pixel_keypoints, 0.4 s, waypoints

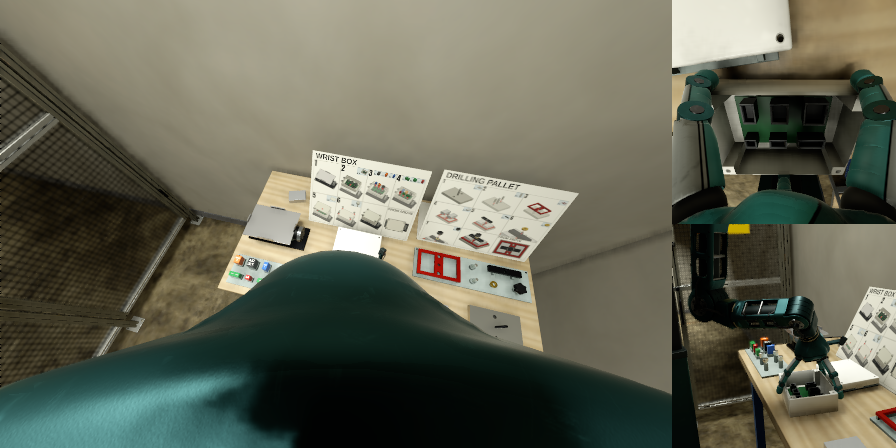R 123 215 813, 3 38 92, 63 71 -31, 148, tips 0 -87 152, 76 44 151, -91 52 141. Base. Camera 853, 0 -45 -89

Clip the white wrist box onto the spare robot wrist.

R536580502518560502548615501t500520507i481491506m523486513
